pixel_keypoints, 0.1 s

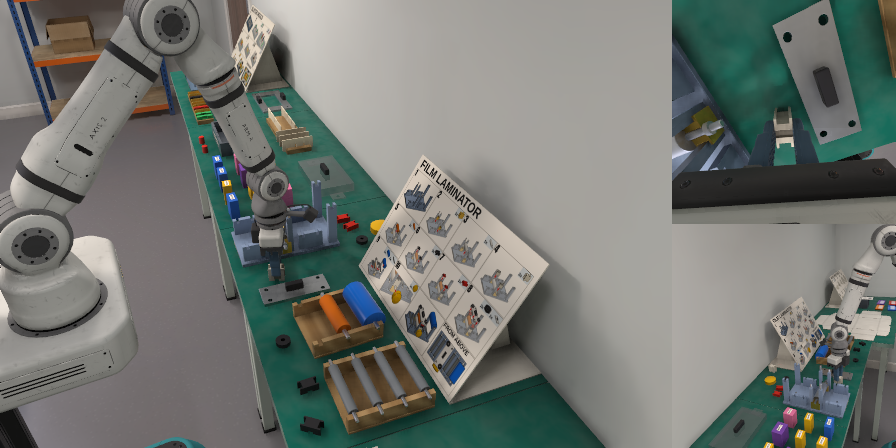R -135 98 1241, 2 84 55, 2 55 -84, 18. Base. Camera 789, -3 -84 -55

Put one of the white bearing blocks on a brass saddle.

R435495498440555496439567501
